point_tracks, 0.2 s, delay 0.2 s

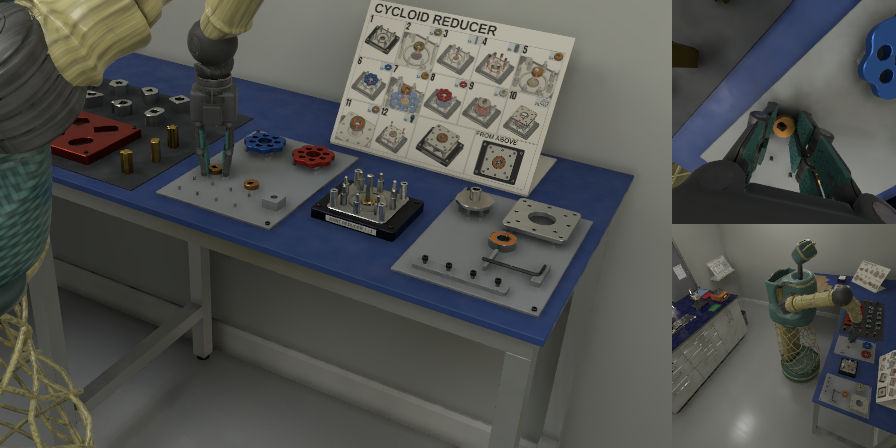R -224 -116 1587, -5 87 50, 100 2 6, 26. Base. Camera 722, 5 -87 -50
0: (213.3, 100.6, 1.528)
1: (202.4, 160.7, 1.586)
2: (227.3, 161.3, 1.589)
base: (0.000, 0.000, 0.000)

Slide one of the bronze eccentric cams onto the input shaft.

0: (213.3, 97.7, 1.525)
1: (209.4, 158.2, 1.584)
2: (220.2, 158.4, 1.585)
